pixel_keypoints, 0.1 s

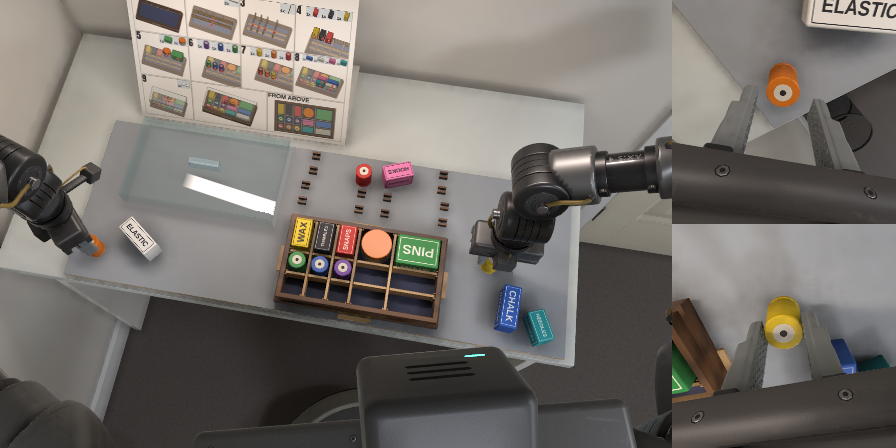R 281 63 1109, 2 35 94, 98 16 -8, 30. L -448 23 1101, 1 36 93, 58 76 -30, 44. Base. Camera 1113, -1 -35 -93

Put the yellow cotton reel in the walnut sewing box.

R672517497643548497668554498 B500500500
